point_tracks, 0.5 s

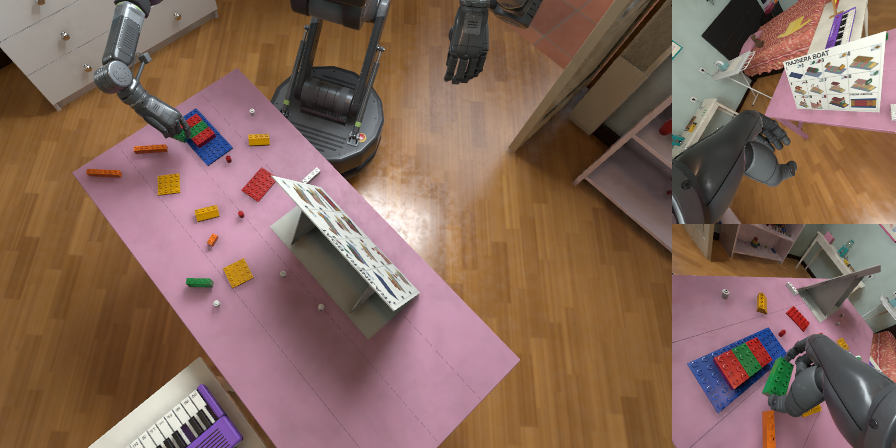R -465 -272 1317, -3 36 93, 92 38 -11, 37, tips 14 12 124, 15 84 125, 6 45 63, -10 43 56, -22 42 51. L 257 -348 1020, -3 36 93, 8 -93 37, 26, tips 15 -26 124, 21 -67 126, 4 -67 125, -12 -68 122, -28 -70 109. Base. Camera 1223, 3 -37 -93
0: (161.5, 104.3, 1.205)
1: (166.2, 125.9, 1.320)
2: (183.5, 132.8, 1.314)
3: (0.014, 0.012, 0.124)
4: (0.015, 0.084, 0.125)
5: (0.006, 0.045, 0.063)
6: (-0.010, 0.043, 0.056)
7: (-0.022, 0.042, 0.051)
10: (465.2, 27.4, 0.908)
11: (449.1, 60.1, 1.028)
12: (449.4, 76.5, 1.011)
13: (0.015, -0.026, 0.124)
14: (0.021, -0.067, 0.126)
15: (0.004, -0.067, 0.125)
16: (-0.012, -0.068, 0.122)
17: (-0.028, -0.070, 0.109)
base: (0.000, 0.000, 0.000)

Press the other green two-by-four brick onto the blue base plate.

0: (175.3, 117.7, 1.188)
1: (183.9, 137.2, 1.305)
2: (192.0, 147.0, 1.294)
3: (0.016, 0.046, 0.117)
4: (0.018, 0.050, 0.118)
6: (-0.011, 0.042, 0.056)
10: (465.2, 27.7, 0.908)
11: (449.2, 60.4, 1.028)
12: (449.4, 76.8, 1.011)
16: (-0.012, -0.069, 0.122)
